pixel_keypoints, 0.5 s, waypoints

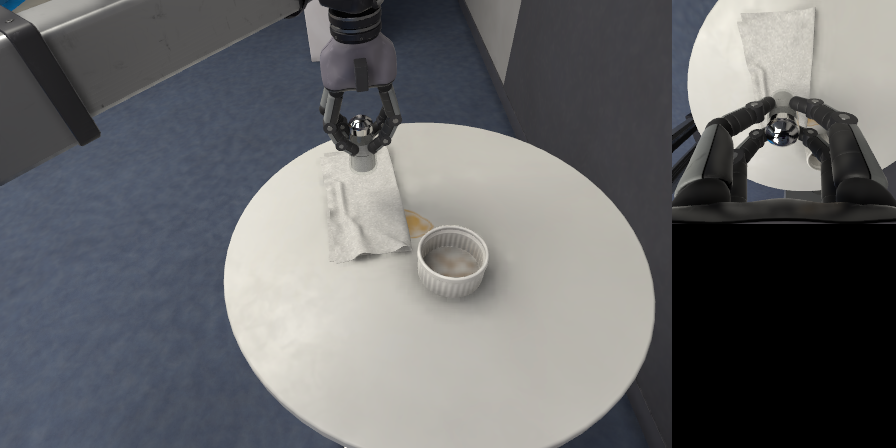R 38 -123 608, 10 67 73, 99 -11 -3, 15, tips 19 -16 146, 18 14 146, -18 12 146, -18 -15 146. Camera 492, -10 -67 -74

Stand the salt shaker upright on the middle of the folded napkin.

R519255513518374511532372512t499513495i501481491m501483492r501518492
